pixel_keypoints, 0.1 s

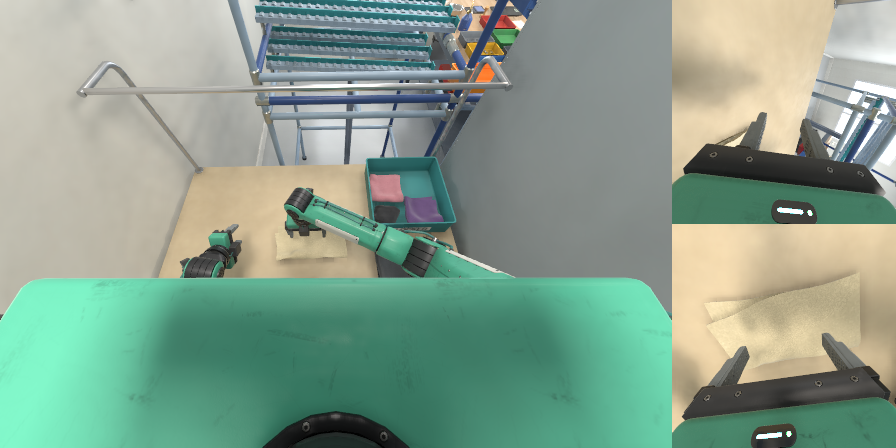R -104 38 830, 0 47 88, 100 -2 1, 108. L -339 37 760, -2 -41 91, -1 -91 -41, 50. Base. Head 0 62. Camera 832, 0 -47 -88

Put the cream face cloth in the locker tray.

R468494523456518519489516520 L384543500 B500500500 E500500
